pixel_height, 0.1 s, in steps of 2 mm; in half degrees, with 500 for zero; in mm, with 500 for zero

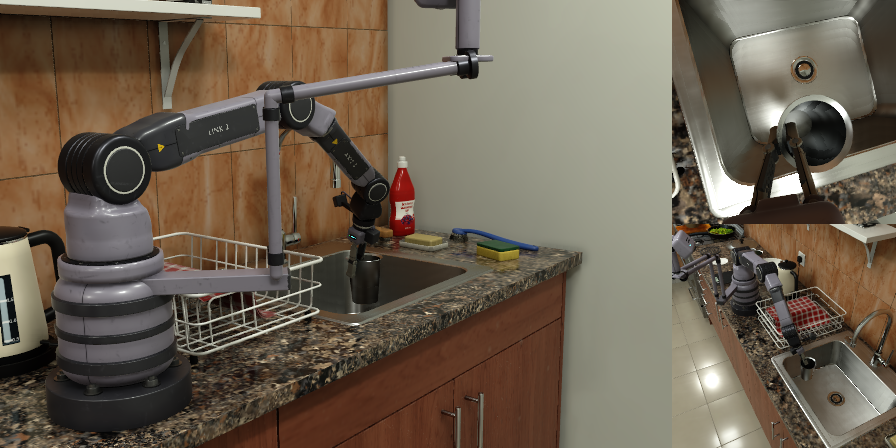R 32 406 1593, -16 93 34, 64 -17 75, 6. Camera 1381, 0 19 98, 100 2 0

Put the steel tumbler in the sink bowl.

R353288464501509499494
